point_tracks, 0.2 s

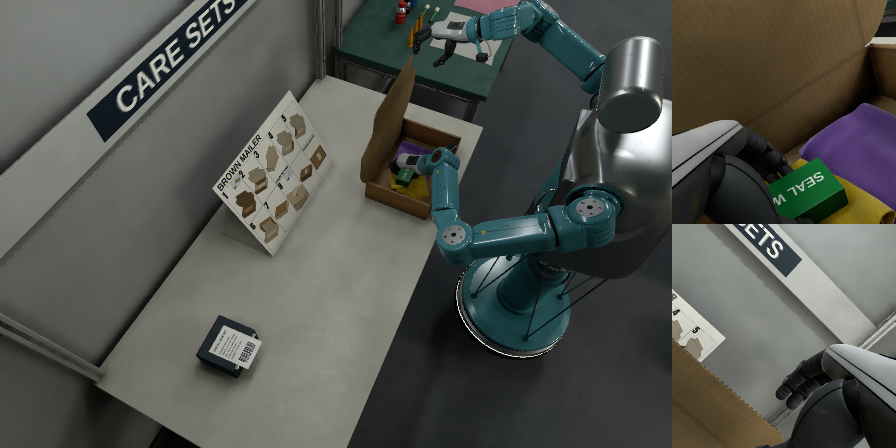R 254 -467 1246, -33 35 88, -83 -55 -10, 50, tips 15 14 124, 21 80 126, 4 80 125. L 235 -172 1507, 4 32 95, 90 40 -17, 40, tips 15 -17 124, 21 -72 125, 4 -72 125. Base. Camera 1228, 0 -52 -85
0: (450.2, 23.1, 1.141)
1: (436.4, 62.3, 1.249)
2: (415.9, 47.5, 1.243)
3: (0.015, 0.014, 0.124)
4: (0.021, 0.080, 0.126)
5: (0.004, 0.080, 0.125)
10: (409.1, 155.2, 1.394)
11: (413.1, 175.1, 1.502)
12: (396.6, 168.3, 1.513)
13: (0.015, -0.017, 0.124)
14: (0.021, -0.072, 0.125)
15: (0.004, -0.072, 0.125)
base: (0.000, 0.000, 0.000)

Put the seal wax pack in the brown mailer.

0: (450.3, 23.3, 1.142)
1: (436.2, 62.5, 1.250)
2: (415.9, 47.6, 1.243)
3: (0.015, 0.015, 0.124)
4: (0.021, 0.079, 0.126)
5: (0.004, 0.079, 0.125)
10: (409.1, 155.1, 1.394)
11: (411.1, 174.3, 1.503)
12: (398.6, 169.2, 1.511)
13: (0.016, -0.033, 0.121)
14: (0.021, -0.062, 0.123)
15: (0.004, -0.066, 0.123)
